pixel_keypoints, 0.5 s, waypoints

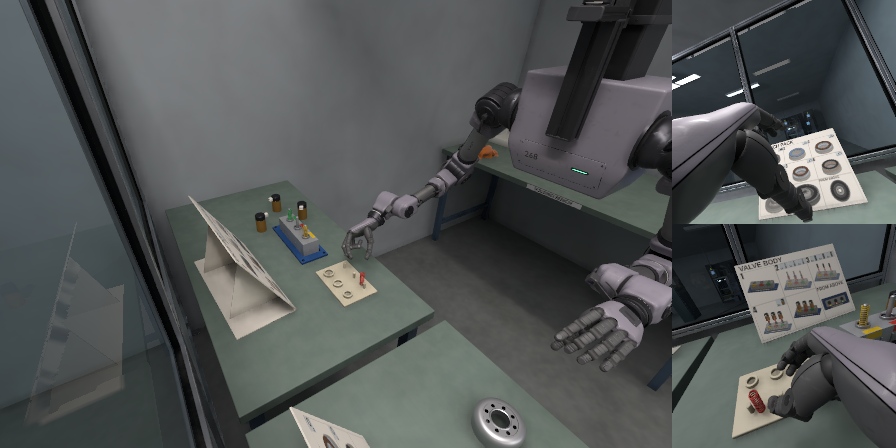R 76 106 1127, -3 96 -26, -100 -3 -1, 38, tips 15 20 124, 23 73 126, 5 73 125, -11 40 66, -27 38 59. L 406 215 601, -79 60 14, 41 36 84, 96, tips 15 12 123, 26 -105 124, 5 -106 125, -16 -106 122, -40 -102 103. Base. Camera 786, 0 -84 -54

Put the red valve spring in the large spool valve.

R523500500533552501513552499t500500500i500500500r500500500l500500499 L783621500719679501728674501
